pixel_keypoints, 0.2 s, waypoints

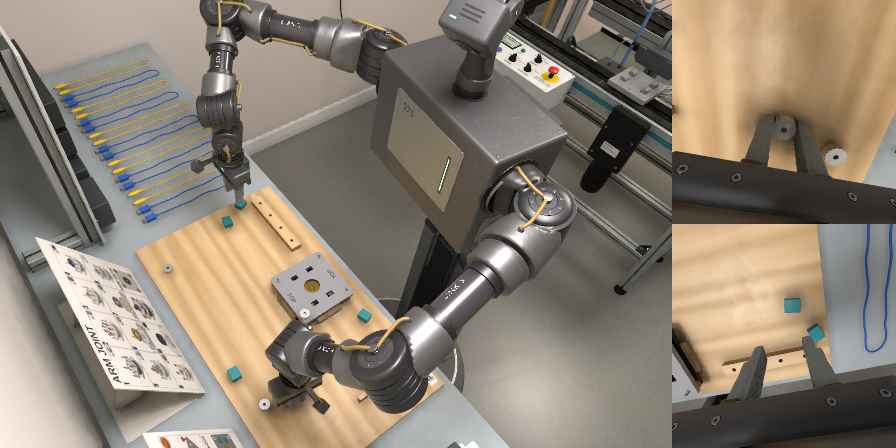R -272 -83 1434, -7 61 79, -61 -65 45, 42. L -95 405 1238, -7 62 78, -87 35 -35, 24. Base. Camera 1250, 7 -62 -79

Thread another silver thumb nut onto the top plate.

R394405500404463500392442500 L459725489455759494463752487 B500500500
